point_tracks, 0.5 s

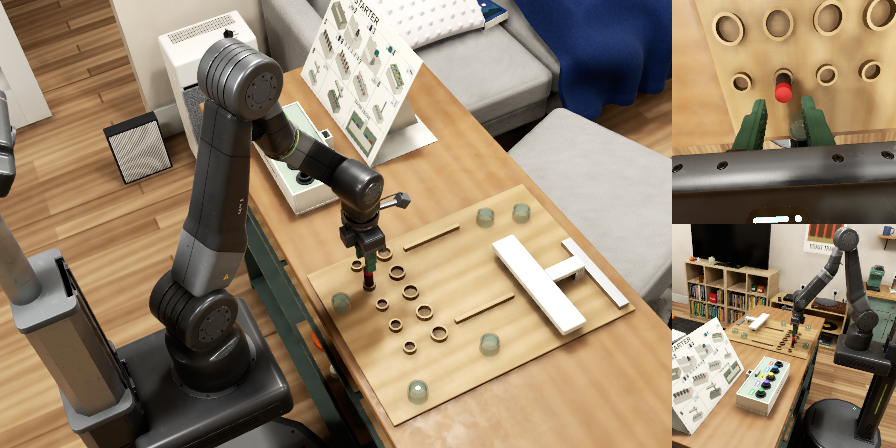R 62 74 1700, 9 66 75, 42 66 -62, 34. Base. Camera 1432, -8 -66 -75
0: (361.3, 220.5, 1.610)
1: (359.1, 249.9, 1.717)
2: (370.8, 267.7, 1.683)
base: (0.000, 0.000, 0.000)

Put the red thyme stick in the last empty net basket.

0: (362.3, 225.7, 1.624)
1: (360.0, 254.6, 1.730)
2: (371.6, 272.4, 1.697)
